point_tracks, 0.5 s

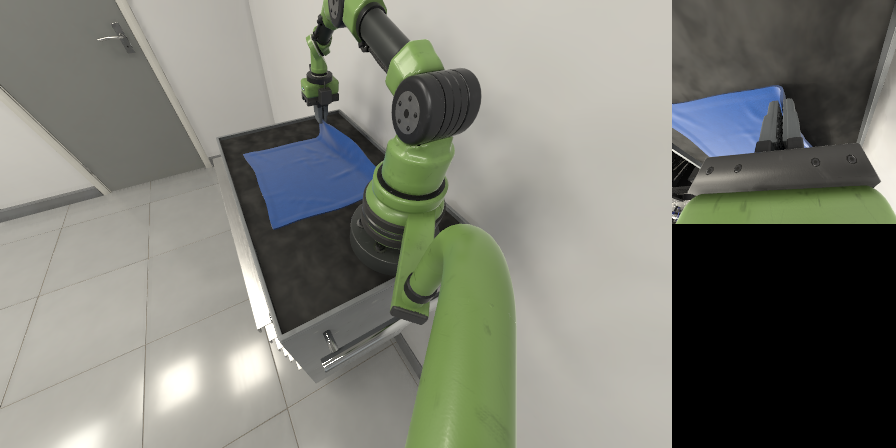R -46 -330 689, -2 60 80, 92 -31 25, 4. Camera 401, 0 -63 -78
0: (318.4, 71.3, 0.592)
1: (316.4, 116.5, 0.686)
2: (323.6, 115.0, 0.692)

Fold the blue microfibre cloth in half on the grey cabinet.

0: (267.3, 50.6, 0.510)
1: (272.3, 104.3, 0.606)
2: (280.6, 102.9, 0.612)
